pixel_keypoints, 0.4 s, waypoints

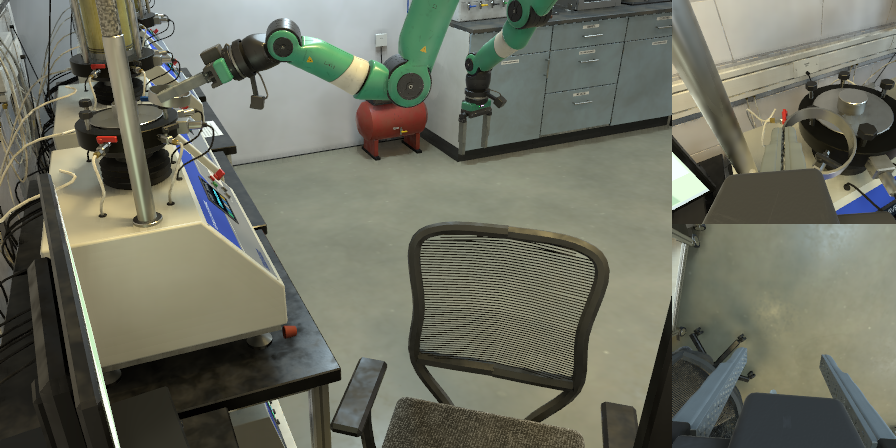R 400 -225 1844, 3 89 46, 82 -29 49, 80. L -314 -238 1169, -91 36 21, 3 -45 89, 1. Base. Camera 1653, -3 -89 -46

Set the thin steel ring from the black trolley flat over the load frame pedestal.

R638324500 L328248559285297566282300571 B500500500
